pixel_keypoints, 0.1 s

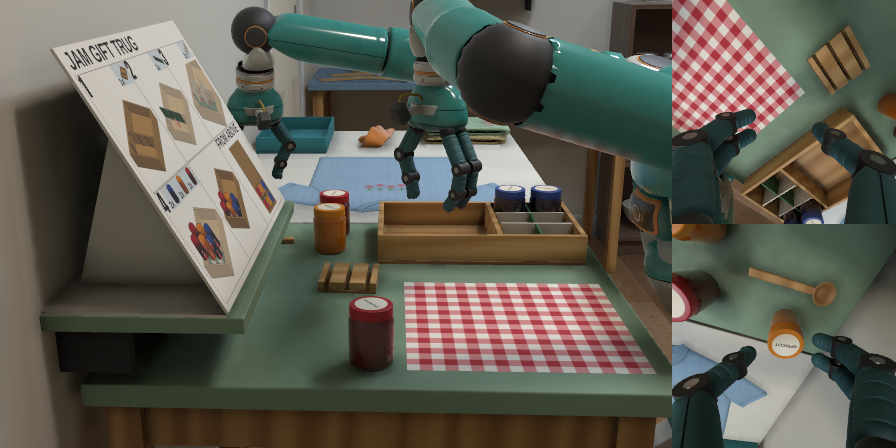R -133 -85 1376, -4 88 47, -95 11 -30, 58, tips 0 -38 146, 12 37 147, -12 37 146. L 131 -41 1120, 1 96 29, -66 -21 73, 58, tips 0 38 145, 12 -37 146, -12 -37 147. Base. Camera 427, -1 -96 -29

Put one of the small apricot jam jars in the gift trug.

R419324505442423506394430504t500500500i500500500m500500500 L598319500574444502619461499t500499500i500501501m500501500 B500500500
